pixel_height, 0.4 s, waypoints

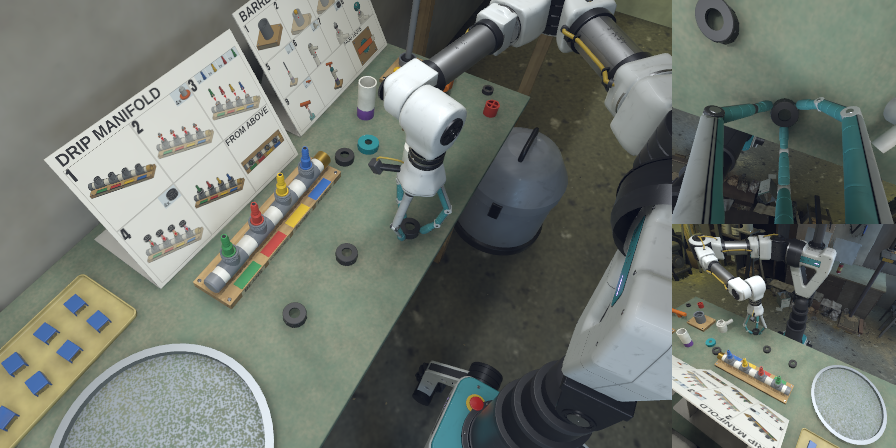R 154 809 556, 0 100 0, 63 0 78, 41, tips 0 -26 200, 24 14 200, -23 13 200. Base. Camera 827, 1 82 57, 100 -1 0

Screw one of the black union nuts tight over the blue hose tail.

R390201071500433500482t500514496i482489494m518490494 B500500500
